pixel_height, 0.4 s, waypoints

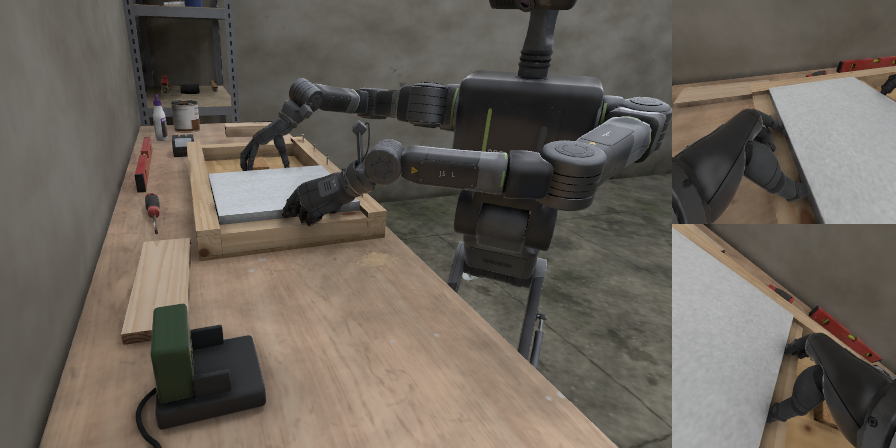R -176 356 1138, -2 100 -3, -97 -3 -25, 95, tips 12 -8 123, 21 97 126, 4 106 125, -13 107 122, -28 104 102. L -47 360 853, -21 79 58, 95 3 32, 64, tips 18 9 123, 16 -98 126, 6 -44 74, -10 -40 67, -21 -39 60. Camera 426, 1 41 91, 100 -3 0

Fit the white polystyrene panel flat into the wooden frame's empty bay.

R266164080498500501501t507500500i500508498 L309208077500501502501t497503501i502503501m500500500r500499499l500499500
